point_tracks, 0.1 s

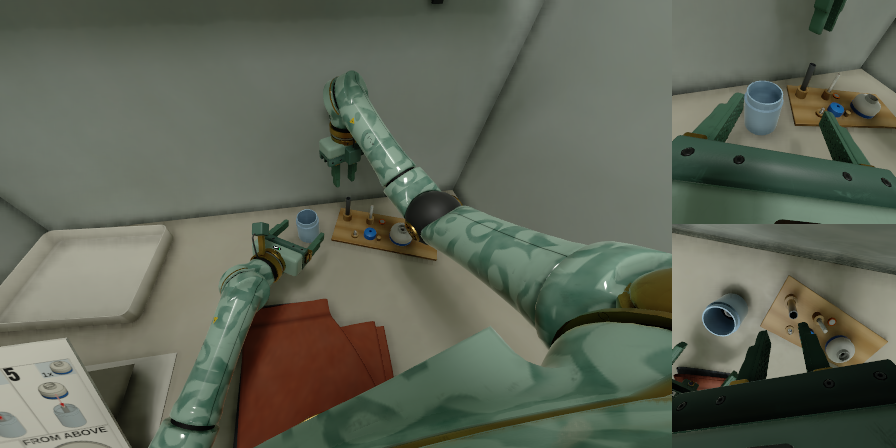R 21 -118 654, 0 63 77, 86 -40 32, 34. L -84 19 619, 40 -48 78, 91 32 -26, 90. Base. Camera 600, 0 -64 -77
0: (344.1, 136.3, 0.562)
1: (334.0, 181.3, 0.646)
2: (351.6, 174.3, 0.663)
10: (272.3, 259.4, 0.525)
11: (321.0, 238.0, 0.604)
12: (282.1, 223.3, 0.633)
base: (0.000, 0.000, 0.000)

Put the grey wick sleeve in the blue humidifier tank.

0: (346.1, 139.4, 0.570)
1: (336.0, 183.5, 0.654)
2: (353.1, 176.4, 0.672)
10: (272.8, 260.8, 0.534)
11: (320.2, 238.9, 0.614)
12: (281.5, 224.9, 0.642)
